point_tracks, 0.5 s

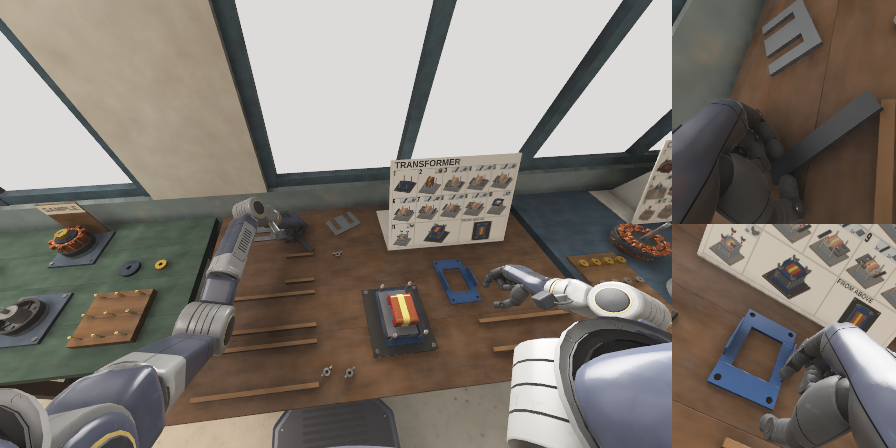R 412 183 589, -18 65 74, -8 -76 64, 24, tips 15 20 124, 15 74 125, 6 43 74, -10 41 66, -21 39 59. L -147 49 823, 0 65 76, -73 52 -45, 8, tips 18 -30 106, 18 -63 108, 6 -43 74, -10 -40 66, -21 -39 59. Base. Camera 1453, 0 -65 -76
0: (529.4, 270.0, 0.500)
1: (496.3, 300.7, 0.574)
2: (487.5, 284.7, 0.603)
3: (0.015, 0.020, 0.124)
4: (0.015, 0.074, 0.125)
5: (0.006, 0.043, 0.074)
6: (-0.010, 0.041, 0.066)
7: (-0.021, 0.039, 0.059)
10: (290.0, 214.1, 0.732)
11: (291.7, 238.5, 0.817)
12: (297.9, 234.4, 0.829)
13: (0.018, -0.030, 0.106)
14: (0.018, -0.063, 0.108)
15: (0.006, -0.043, 0.074)
16: (-0.010, -0.040, 0.066)
17: (-0.021, -0.039, 0.059)
base: (0.000, 0.000, 0.000)

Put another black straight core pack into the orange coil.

0: (529.4, 270.0, 0.500)
1: (496.3, 300.7, 0.574)
2: (487.4, 284.7, 0.603)
4: (0.014, 0.073, 0.125)
10: (290.0, 214.4, 0.733)
11: (292.6, 238.1, 0.820)
12: (297.0, 235.2, 0.829)
13: (0.018, -0.035, 0.104)
14: (0.019, -0.057, 0.105)
15: (0.006, -0.043, 0.071)
16: (-0.010, -0.040, 0.063)
17: (-0.021, -0.039, 0.057)
